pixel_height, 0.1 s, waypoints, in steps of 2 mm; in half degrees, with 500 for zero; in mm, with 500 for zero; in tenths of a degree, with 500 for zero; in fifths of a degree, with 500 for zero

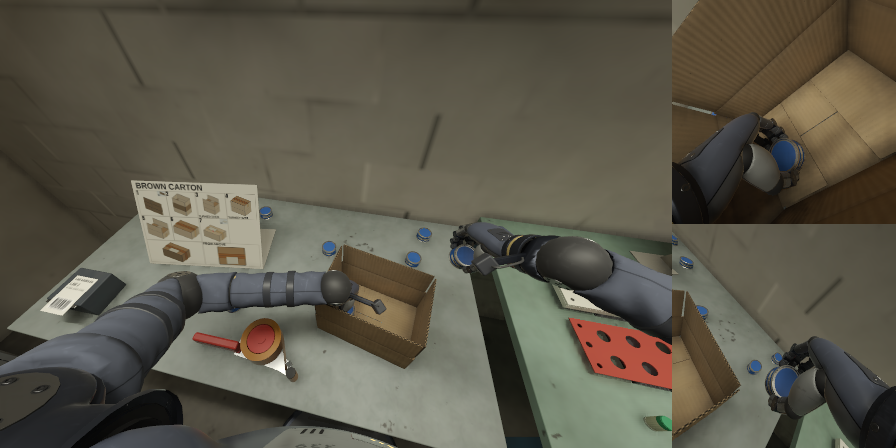R 293 439 308, -2 99 17, -10 -17 98, 47, tips 14 15 124, 21 75 125, 4 79 126, -13 72 122, -27 73 109. L 30 674 278, -11 97 -24, -39 -26 -88, 48, tips 15 -17 124, 21 -80 125, 4 -80 125, -13 -73 122, -28 -75 109. Base. Head 9 47. Camera 1495, 0 73 68, 100 0 0

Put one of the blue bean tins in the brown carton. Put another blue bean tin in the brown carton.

R461254528500500499485t501525495i500486497m501490498r501498499l500500500 L345310405500500500487t500501500i500499500m500499500r500499500l500499500 B500500500 E497500
